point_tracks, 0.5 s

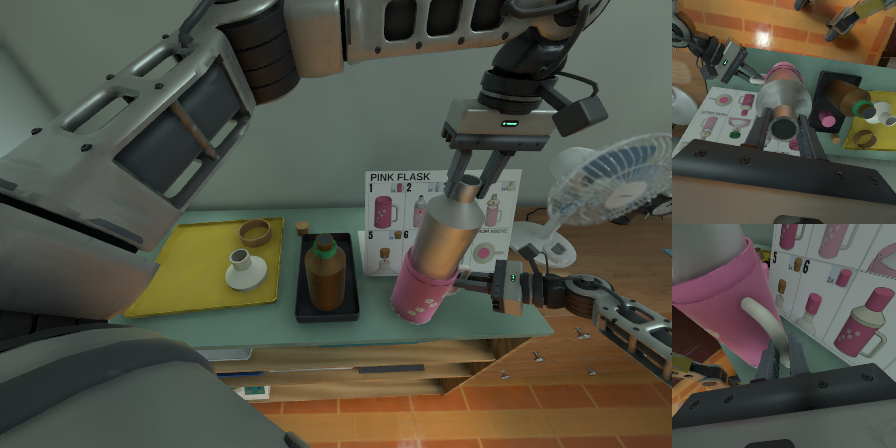R 294 133 541, -74 2 67, 54 -57 62, 14. L 202 -55 349, 0 73 68, -100 -4 5, 35. Base. Head 28 43. Camera 566, 0 -73 -68
0: (521.3, 286.6, 0.461)
1: (455.3, 283.3, 0.531)
2: (458.1, 273.3, 0.551)
10: (504.5, 103.7, 0.267)
11: (446.7, 187.3, 0.351)
12: (483.1, 188.5, 0.348)
base: (0.000, 0.000, 0.000)
head: (0.490, 0.749)

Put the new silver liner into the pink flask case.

0: (520.7, 287.2, 0.462)
1: (455.6, 282.0, 0.536)
2: (457.3, 276.0, 0.548)
10: (464.8, 185.4, 0.347)
11: (426.9, 237.8, 0.430)
12: (453.2, 239.0, 0.428)
head: (0.488, 0.749)
